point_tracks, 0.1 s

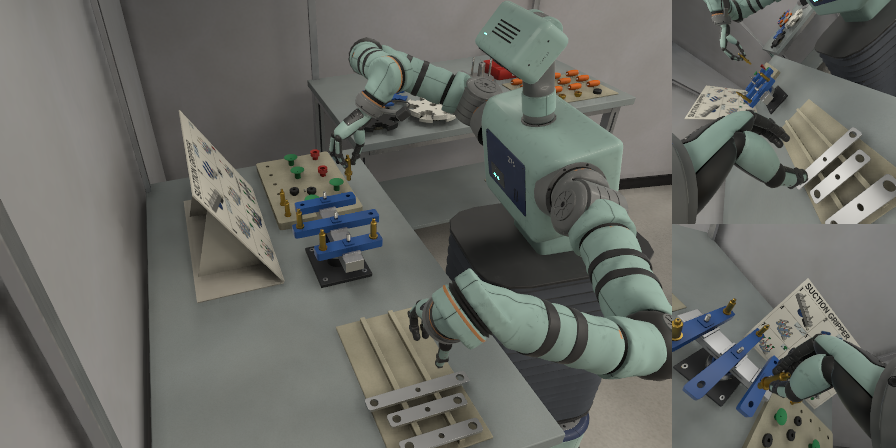R 27 -135 1118, 3 80 60, -95 20 -22, 6, tips 11 29 104, 18 48 105, 3 48 106. L 143 185 776, 3 81 58, 30 55 -78, 44, tips 13 -11 105, 17 -67 106, 3 -68 105. Base. Camera 750, -3 -81 -58
0: (346.5, 109.1, 1.046)
1: (353.0, 159.6, 1.121)
2: (341.5, 161.7, 1.115)
3: (0.011, 0.029, 0.104)
4: (0.018, 0.048, 0.105)
5: (0.003, 0.048, 0.106)
10: (436.9, 286.5, 0.706)
11: (439.5, 361.4, 0.751)
12: (420.7, 330.4, 0.801)
13: (0.013, -0.011, 0.105)
14: (0.017, -0.067, 0.106)
15: (0.003, -0.068, 0.105)
base: (0.000, 0.000, 0.000)

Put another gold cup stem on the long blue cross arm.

0: (361.7, 115.5, 1.019)
1: (366.2, 167.0, 1.093)
2: (357.3, 168.7, 1.089)
3: (0.012, 0.034, 0.103)
4: (0.018, 0.043, 0.104)
5: (0.004, 0.048, 0.105)
10: (437.0, 286.4, 0.706)
11: (439.7, 361.4, 0.751)
12: (420.7, 330.2, 0.800)
